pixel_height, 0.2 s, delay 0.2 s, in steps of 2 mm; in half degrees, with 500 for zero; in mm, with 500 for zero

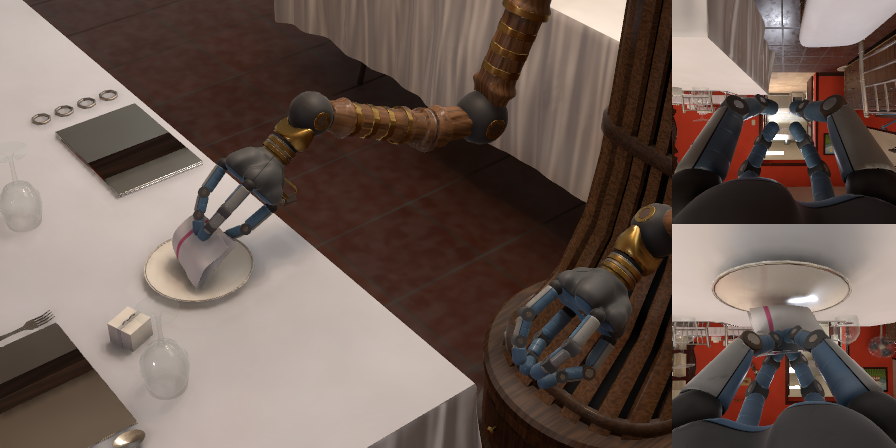R -241 1232 1578, -66 55 -51, 12 -59 -80, 4, tips 0 -10 180, 11 -3 180, -1 13 180, -12 5 180. L 288 1192 1193, -69 50 -53, 71 61 -35, 30, tips 0 25 179, 25 0 178, 0 -25 179, -25 0 178. Camera 2076, 0 61 79, 100 1 0

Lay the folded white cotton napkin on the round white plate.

R213242406505501495496t500525483i466503474m501465475r534495475 L534366442500500500501t500501500i500500500m500500500r500500500
